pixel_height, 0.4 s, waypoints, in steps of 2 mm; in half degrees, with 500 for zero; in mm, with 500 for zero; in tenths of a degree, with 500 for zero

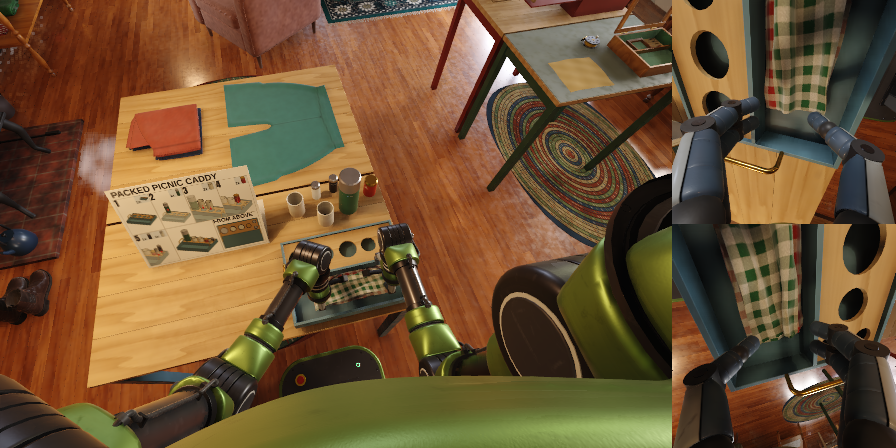R 152 947 317, -5 97 25, -22 -25 94, 55, tips 0 -36 146, 12 36 146, -12 36 146. L -56 947 267, -6 97 24, 22 25 -94, 53, tips 0 35 145, 12 -34 147, -12 -35 146. Base. Camera 1814, 0 89 46, 100 0 0

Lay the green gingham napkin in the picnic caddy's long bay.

R381272427493500500483t500510500i500490500m500490500 L319287427492500498483t500490500i500511500m500510500 B500500500
